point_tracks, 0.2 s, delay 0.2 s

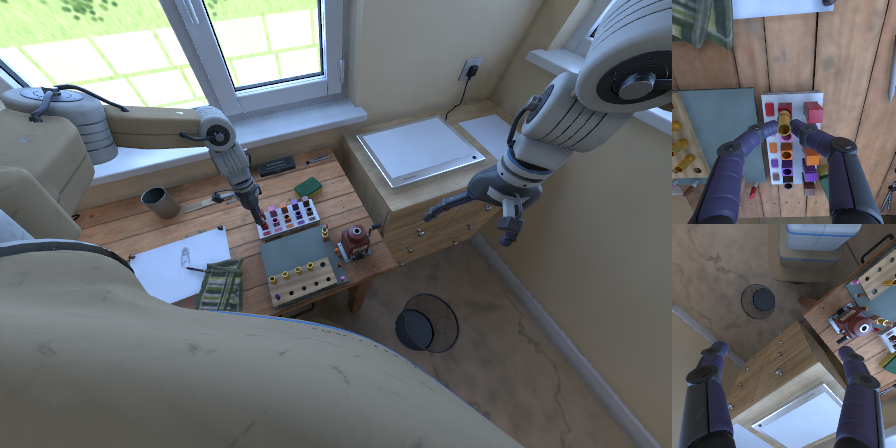R 256 8 439, 0 54 84, -93 -31 20, 126, tips 0 -74 146, 0 74 147. L -242 -23 708, 0 54 84, -37 -78 50, 9, tips 0 13 145, 0 -12 146. Base. Camera 672, 0 -54 -84
0: (504.5, 185.5, 0.338)
1: (505.9, 239.5, 0.424)
2: (427.8, 215.7, 0.453)
3: (0.000, -0.074, 0.146)
4: (0.000, 0.074, 0.147)
10: (245.7, 190.9, 0.607)
11: (257.6, 212.4, 0.716)
12: (259.4, 219.4, 0.701)
13: (0.000, 0.013, 0.145)
14: (0.000, -0.012, 0.146)
base: (0.000, 0.000, 0.000)

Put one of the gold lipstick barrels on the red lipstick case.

0: (504.5, 185.6, 0.337)
1: (505.8, 239.5, 0.424)
2: (427.7, 215.7, 0.453)
10: (246.2, 191.4, 0.610)
11: (258.3, 213.8, 0.716)
12: (259.5, 218.6, 0.706)
13: (0.000, -0.004, 0.137)
14: (0.000, 0.014, 0.132)
base: (0.000, 0.000, -0.001)
